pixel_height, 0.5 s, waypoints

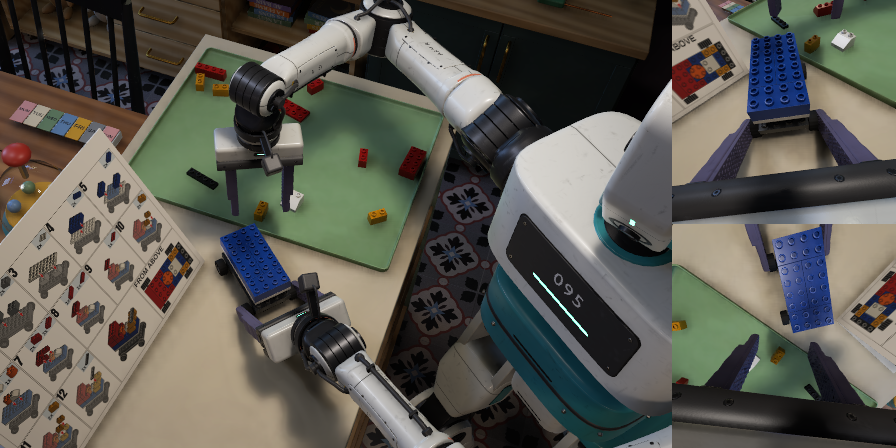R -70 1003 761, -1 100 0, -99 -1 -15, 72. L -48 1090 627, -39 64 66, 86 0 51, 89. Base. Camera 1110, 4 81 59, 100 -5 0

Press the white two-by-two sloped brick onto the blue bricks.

R278189085501542499500 L270301020500500500490 B499500500
